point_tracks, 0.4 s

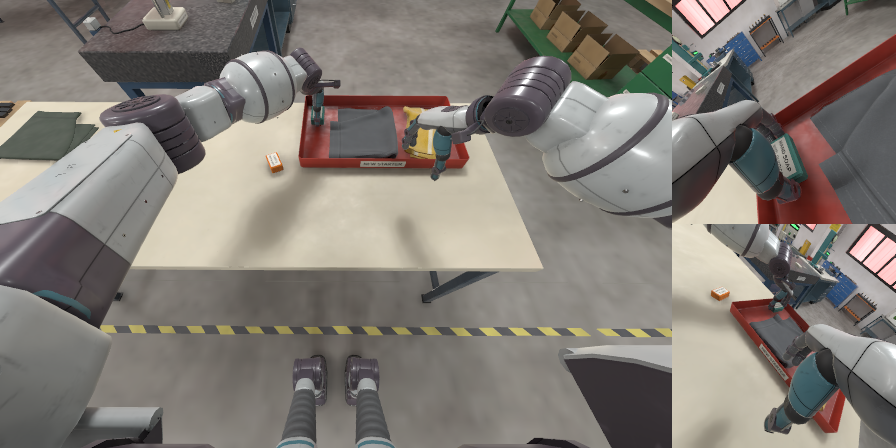R 225 -175 587, 0 47 89, -41 -80 42, 100, tips 21 -3 153, 30 118 155, 6 118 154. L -72 -448 903, 0 46 89, -2 89 -46, 79, tips 21 -8 154, 30 -108 155, 6 -108 155. Base. Head 0 62. Camera 633, 0 -47 -88
0: (439.5, 115.6, 0.481)
1: (434.6, 172.6, 0.561)
2: (408.1, 141.4, 0.613)
3: (0.021, -0.003, 0.153)
4: (0.030, 0.118, 0.155)
5: (0.006, 0.118, 0.154)
10: (314.8, 81.7, 0.797)
11: (316.4, 120.3, 0.881)
12: (317.7, 104.0, 0.926)
13: (0.021, -0.008, 0.154)
14: (0.030, -0.108, 0.155)
15: (0.006, -0.108, 0.155)
base: (0.000, 0.000, 0.000)
head: (0.001, 1.083)

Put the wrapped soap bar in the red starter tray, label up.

0: (439.5, 115.7, 0.481)
1: (434.6, 172.7, 0.561)
2: (408.1, 141.5, 0.613)
3: (0.021, -0.002, 0.153)
5: (0.006, 0.119, 0.154)
10: (314.6, 82.5, 0.799)
11: (316.3, 119.7, 0.887)
12: (317.4, 105.8, 0.925)
13: (0.022, -0.021, 0.153)
14: (0.030, -0.099, 0.155)
15: (0.006, -0.103, 0.154)
head: (-0.001, 1.082)
